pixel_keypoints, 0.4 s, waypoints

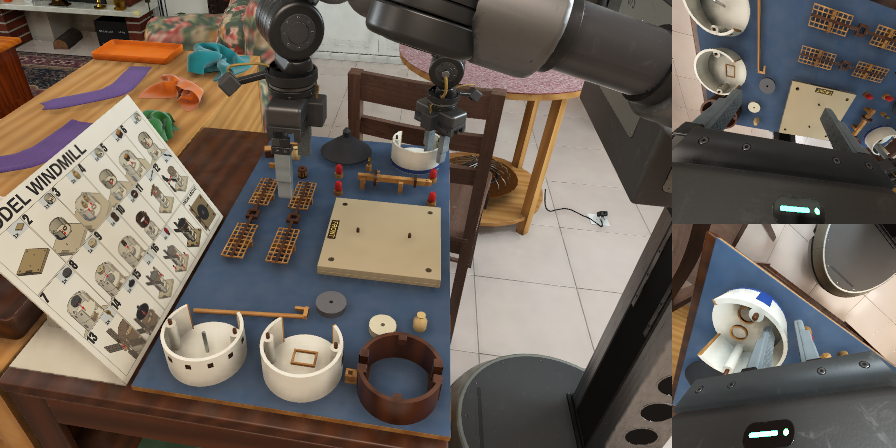R 229 -162 1203, -1 79 61, 61 49 -62, 30. L -60 -84 773, -1 79 61, 17 -60 78, 110. Base. Camera 661, 1 -79 -61

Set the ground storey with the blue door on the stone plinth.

R604326502589390502605403502 B500500500
